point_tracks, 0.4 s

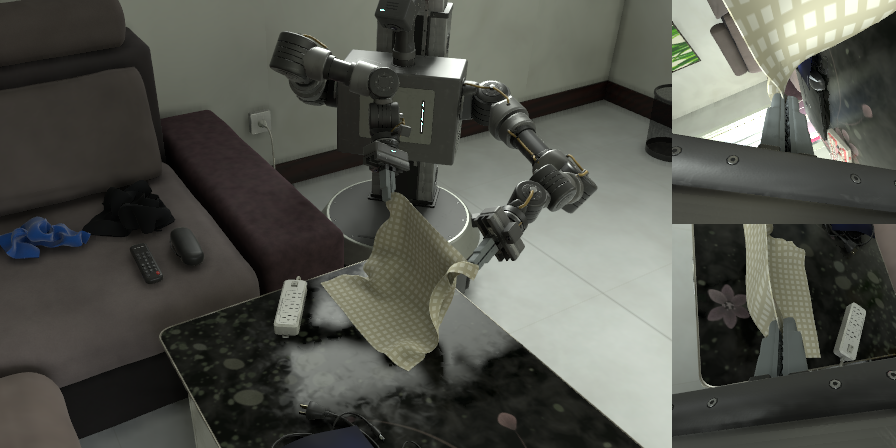R 123 -65 1654, 3 94 -34, -75 -20 -63, 2. L 283 79 1432, -63 60 -49, 54 79 28, 2. Camera 1026, 0 -85 -53
0: (384.7, 148.7, 1.695)
1: (390.7, 196.2, 1.661)
2: (384.2, 194.1, 1.647)
10: (504.8, 226.1, 1.491)
11: (477.2, 266.2, 1.435)
12: (472.0, 257.9, 1.429)

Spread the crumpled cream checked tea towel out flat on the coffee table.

0: (401.3, 165.4, 1.752)
1: (409.2, 211.4, 1.718)
2: (403.4, 209.9, 1.706)
10: (525.4, 241.4, 1.537)
11: (496.0, 281.1, 1.492)
12: (492.0, 273.8, 1.484)
